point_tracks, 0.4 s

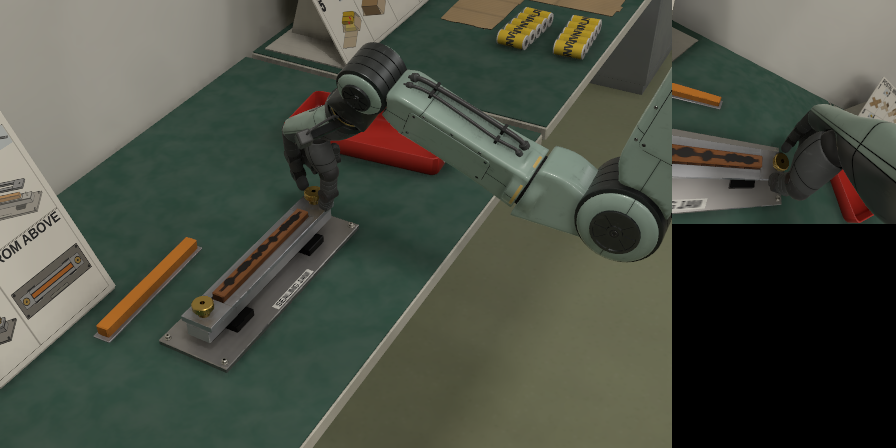R -33 -50 1399, 3 80 61, -56 -49 67, 24, tips 20 26 148, 20 86 150, 8 53 90, -13 48 79. Camera 1737, -4 -79 -61
0: (308.5, 117.7, 1.327)
1: (320.7, 195.6, 1.385)
2: (304.5, 181.7, 1.414)
3: (0.020, 0.026, 0.148)
4: (0.020, 0.086, 0.150)
5: (0.008, 0.053, 0.090)
6: (-0.013, 0.048, 0.079)

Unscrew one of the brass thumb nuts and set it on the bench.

0: (307.7, 119.0, 1.327)
1: (315.2, 198.3, 1.383)
2: (309.8, 181.5, 1.417)
3: (0.020, 0.027, 0.148)
